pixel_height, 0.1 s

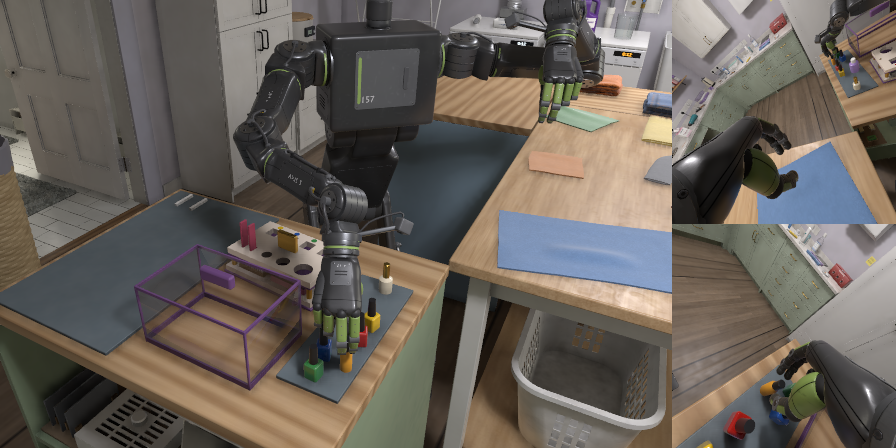R 25 620 695, 0 100 1, -5 1 -100, 29, tips 15 25 124, 23 68 125, 6 69 125, -10 40 66, -21 39 60. L 448 374 1124, 0 100 -1, 17 1 99, 32, tips 15 -23 124, 24 -70 125, 7 -70 125, -10 -41 66, -21 -39 60. Base. Camera 698, 0 50 87, 100 -1 0

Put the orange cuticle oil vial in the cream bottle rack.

R347338073500500500501t500500500i500500500m500500500r500500500l501500500 L544112324t500500500i500501500m500501500r500500500l500500500 B500500500
